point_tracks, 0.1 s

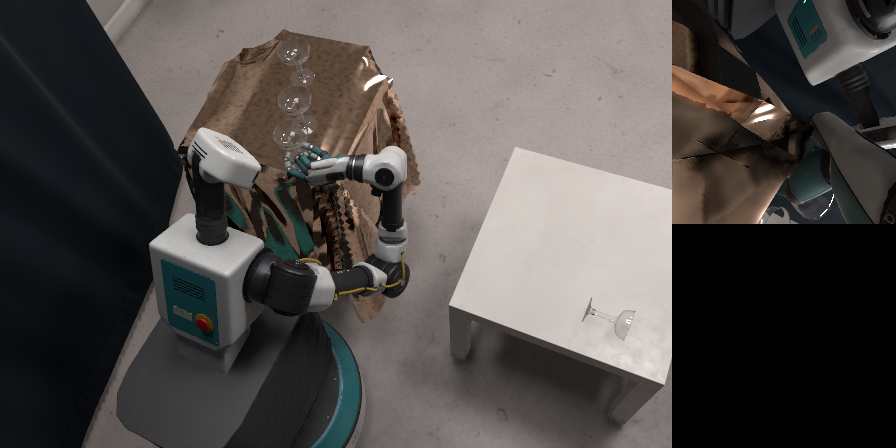R -88 -167 1523, -65 -63 43, -74 63 -21, 30, tips 15 24 124, 24 69 126, 6 69 126, -10 41 62, -21 39 58. Camera 2112, -16 -48 -86
0: (330.5, 182.3, 1.472)
1: (305.4, 145.2, 1.529)
2: (289.2, 158.2, 1.518)
3: (0.015, 0.024, 0.124)
4: (0.024, 0.069, 0.126)
5: (0.006, 0.069, 0.126)
6: (-0.010, 0.041, 0.062)
7: (-0.021, 0.039, 0.058)

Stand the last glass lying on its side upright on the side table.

0: (332.7, 184.2, 1.468)
1: (309.9, 144.7, 1.526)
2: (288.5, 162.1, 1.512)
3: (0.015, 0.015, 0.124)
4: (0.024, 0.078, 0.126)
5: (0.006, 0.078, 0.126)
6: (-0.010, 0.041, 0.063)
